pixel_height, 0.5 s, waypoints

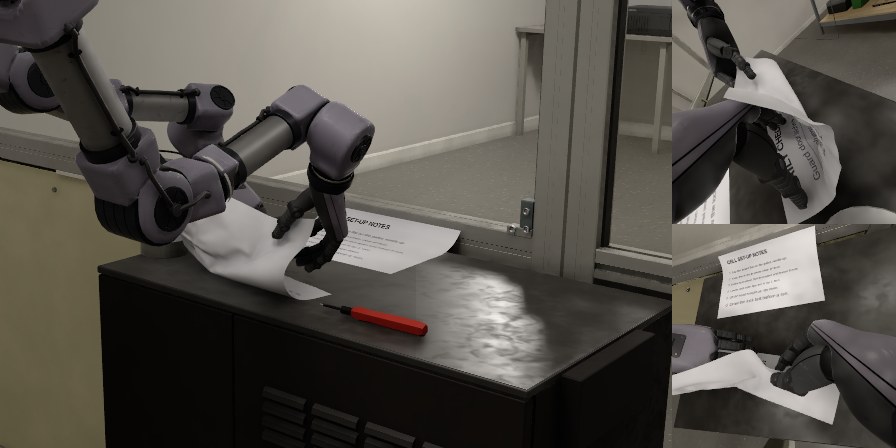R -71 438 1618, -75 62 23, 63 59 50, 12, tips 20 39 125, 21 53 123, 5 80 125, -14 80 122, -35 80 110. L -166 502 1727, 1 100 -2, -68 2 73, 96, tips 11 10 123, 26 -104 125, 5 -105 125, -16 -104 122, -39 -100 105. Base. Camera 515, 0 25 97, 100 -1 0

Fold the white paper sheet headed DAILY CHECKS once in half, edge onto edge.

R263226100531490477488t502507498i499493497m500500500r500501500l500500500 L227257011500500500500t500500500i500500500m500500500r500500500l499498499
